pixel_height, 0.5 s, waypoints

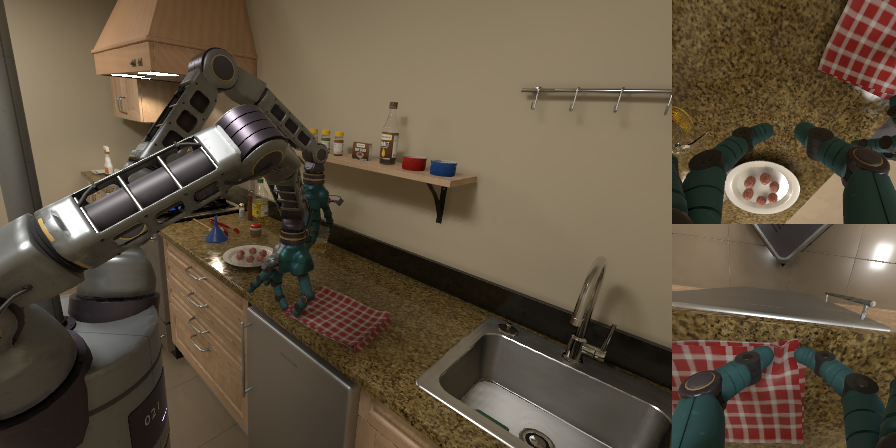R -112 637 1048, 0 100 -1, -79 1 62, 29, tips 0 -30 232, 37 164 207, 0 27 234, -37 164 206. L -69 500 1328, 0 100 1, -26 1 -96, 30, tips 0 30 232, 37 -164 207, 0 -28 234, -37 -164 206. Camera 669, 2 31 95, 100 -7 0

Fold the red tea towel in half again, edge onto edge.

R290305029500500501490t500501500i500500500m500491500r500499501 L310239168500500500501t500500500i500500500m500499500r500501500
